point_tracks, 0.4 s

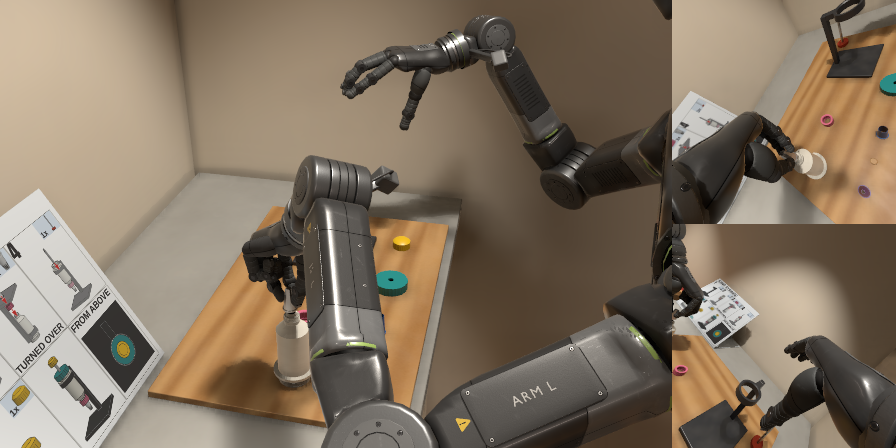R 71 -193 1185, -55 79 27, -79 -39 -48, 96, tips 15 -12 123, 21 106 124, 4 106 125, -13 107 122, -28 104 102. L -60 91 940, 1 87 50, 66 37 -66, 6, tips 15 -35 125, 24 -54 126, 6 -58 125, -10 -42 58, -22 -41 53. Base. Camera 700, -1 -87 -49
0: (419.8, 44.6, 1.153)
1: (403.8, 122.4, 1.212)
2: (350.7, 90.1, 1.157)
3: (0.015, -0.012, 0.123)
4: (0.021, 0.106, 0.124)
5: (0.004, 0.106, 0.125)
6: (-0.013, 0.107, 0.122)
7: (-0.028, 0.104, 0.102)
10: (285.5, 212.3, 0.881)
11: (295.9, 296.3, 0.932)
12: (283.6, 287.7, 0.949)
13: (0.015, -0.035, 0.125)
14: (0.024, -0.054, 0.126)
15: (0.006, -0.058, 0.125)
16: (-0.010, -0.042, 0.058)
17: (-0.022, -0.041, 0.053)
base: (0.000, 0.000, 0.000)

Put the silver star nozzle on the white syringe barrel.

0: (419.7, 44.6, 1.153)
1: (403.8, 122.5, 1.212)
2: (350.7, 90.1, 1.157)
10: (286.7, 215.5, 0.882)
11: (295.2, 297.5, 0.937)
12: (285.9, 290.8, 0.950)
13: (0.015, -0.043, 0.122)
14: (0.023, -0.051, 0.125)
15: (0.006, -0.053, 0.123)
